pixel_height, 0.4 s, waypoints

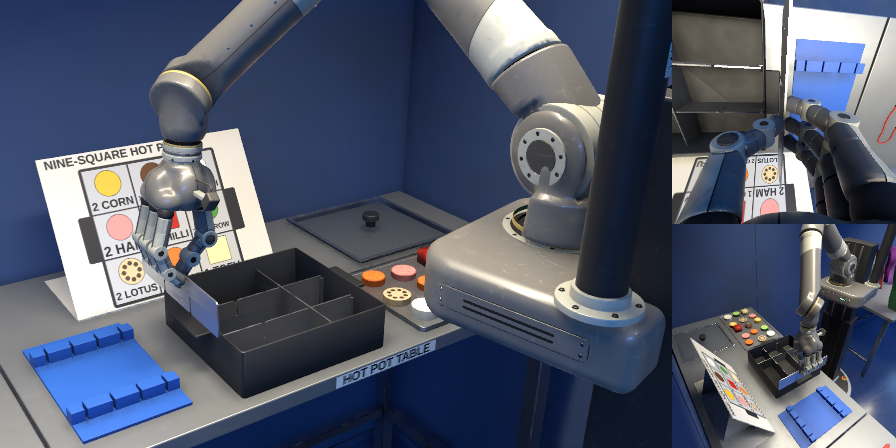R -240 551 1137, -9 99 -6, -80 -11 -58, 0, tips 0 -11 175, 30 8 178, 0 9 177, -30 9 178. Base. Camera 725, 1 38 92, 100 -3 0

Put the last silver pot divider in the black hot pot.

R248254168500500499501t500520490i500489495m500492497r500489495 B500500500
